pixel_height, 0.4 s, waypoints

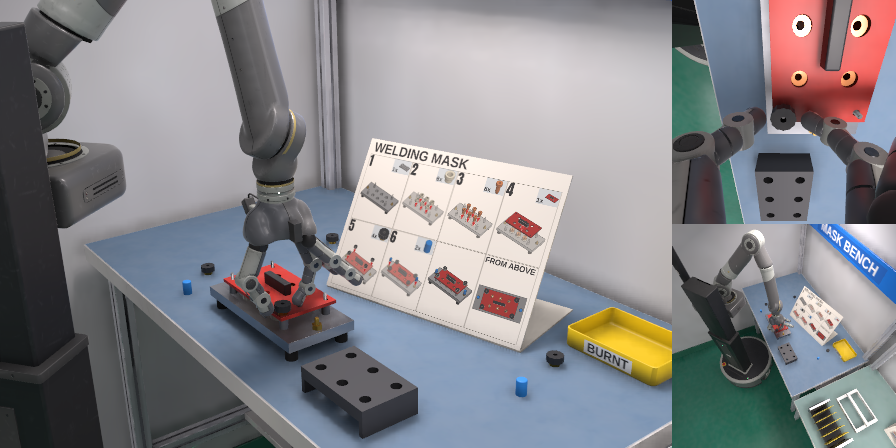R -106 590 1213, 0 100 0, 84 0 54, 36, tips 0 -31 176, 30 123 159, 0 28 178, -30 125 157. Base. Camera 685, -1 36 93, 100 3 0

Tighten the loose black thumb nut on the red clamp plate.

R282297094500498500493t500505500i500502498m500496501r500500500 B500500500
